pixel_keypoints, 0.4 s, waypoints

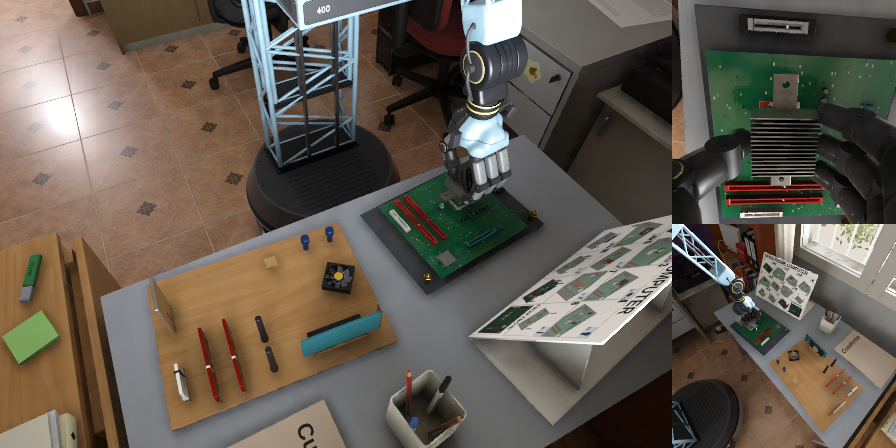R 280 -96 983, 5 66 75, 53 62 -57, 53, tips 0 -39 175, 30 37 178, 0 37 178, -30 37 178. Camera 1552, -1 -61 -79

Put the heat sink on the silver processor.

R636372510616426504634449513t500517496i500490498m500491498r500490498
